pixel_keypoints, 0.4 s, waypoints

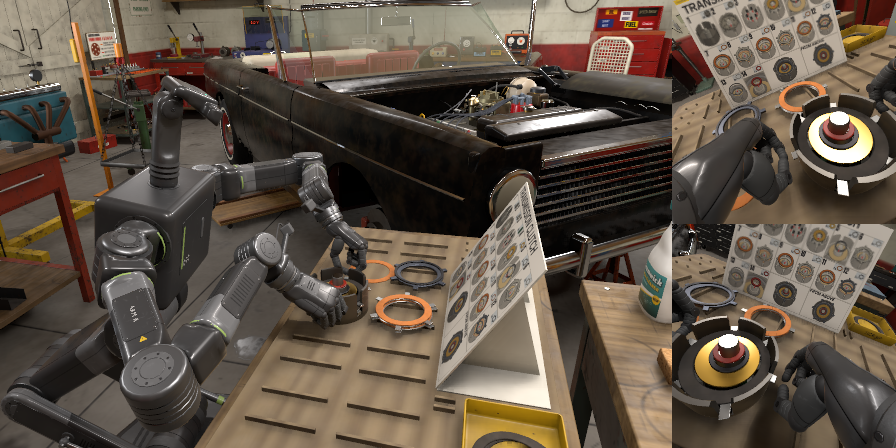R -21 201 1047, 12 73 67, 96 9 -27, 0, tips 18 36 106, 19 56 107, 6 44 75, -10 40 66, -22 39 60. L 31 130 1202, -7 99 8, -96 -9 28, 0, tips 17 -41 106, 20 -50 107, 7 -45 64, -10 -43 56, -21 -42 52. Base. Camera 642, -3 -92 -40

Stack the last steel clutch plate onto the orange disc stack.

R481585502t500505500i501496501m500500499r500500500l500500500 L515507500t502488492i502511492m500500500r500500500l500500500 B500500500
